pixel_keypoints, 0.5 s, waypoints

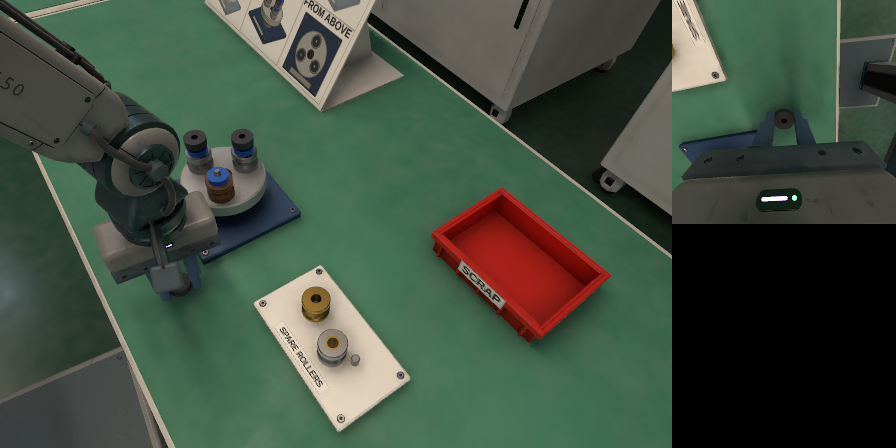R -189 71 570, -6 61 79, -87 35 -34, 27. Base. Camera 528, 5 -61 -79

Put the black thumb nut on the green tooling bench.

R320498507360578504327599507 B500500500
